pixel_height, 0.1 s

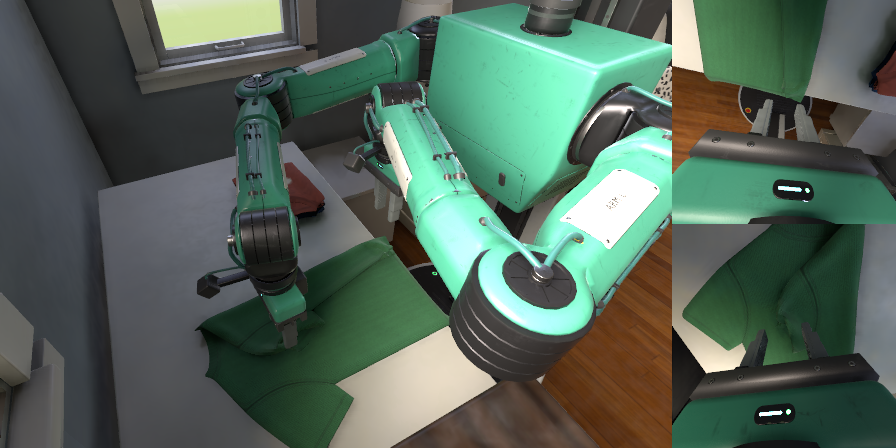R -90 558 362, 0 100 -1, -50 1 87, 51. L 97 476 571, 1 100 0, -50 1 87, 33. Base. Camera 628, 0 67 74, 100 0 0

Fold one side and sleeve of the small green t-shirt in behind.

R280330060500500500487 L386208152500500500500 B500500500
